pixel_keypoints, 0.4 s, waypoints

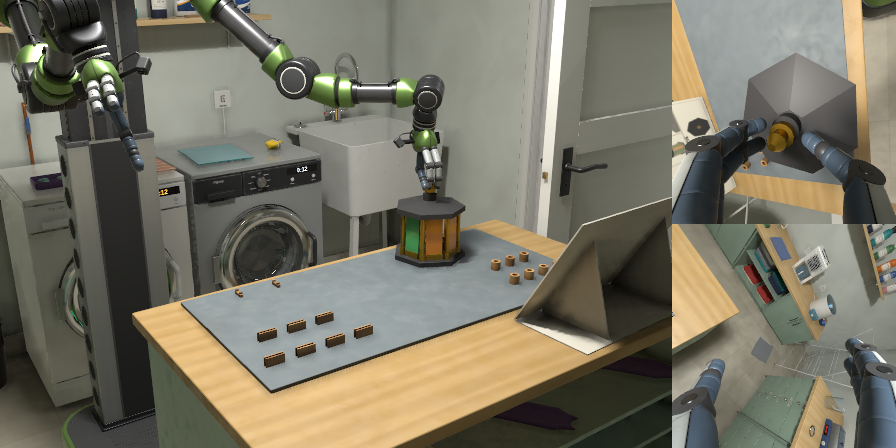R -330 -137 1112, 41 78 -47, -8 -49 -87, 126, tips 0 -75 146, 12 74 147, -12 74 147. L 242 -105 1886, 11 99 0, -23 3 97, 38, tips 0 28 146, 12 -27 147, -12 -27 147. Base. Camera 1573, -2 -95 -32

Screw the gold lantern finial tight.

R267287500302406500270322500i500500500m500500500 L575376482580444487599436509t500500500i500499500m500500500 B500500500
